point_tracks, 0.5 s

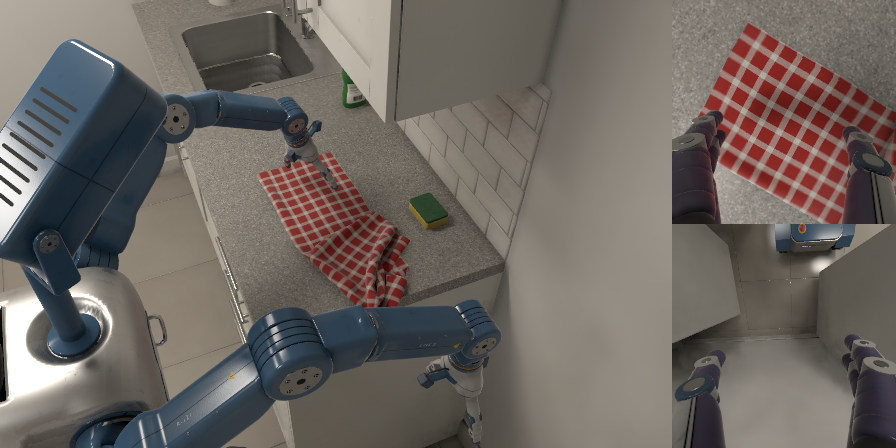R 220 329 1178, 1 69 72, -38 -66 65, 126, tips 0 -75 146, 12 74 147, -12 74 147. L -65 -136 1680, 19 49 85, 78 45 -43, 126, tips 0 75 146, 12 -74 147, -12 -74 147. Camera 2095, -2 -69 -72
0: (462.2, 366.1, 1.092)
1: (474.2, 435.4, 1.131)
2: (434.9, 368.7, 1.226)
3: (0.000, -0.075, 0.146)
4: (0.012, 0.074, 0.147)
5: (-0.012, 0.074, 0.147)
10: (299.7, 144.6, 1.577)
11: (331.9, 183.2, 1.649)
12: (289.5, 160.1, 1.711)
13: (0.000, 0.075, 0.146)
14: (0.012, -0.074, 0.147)
15: (-0.012, -0.074, 0.147)

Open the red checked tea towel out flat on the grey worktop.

0: (462.3, 366.4, 1.092)
1: (474.5, 435.6, 1.131)
2: (435.1, 368.8, 1.226)
10: (294.7, 147.3, 1.642)
11: (326.2, 182.7, 1.718)
12: (283.6, 161.6, 1.775)
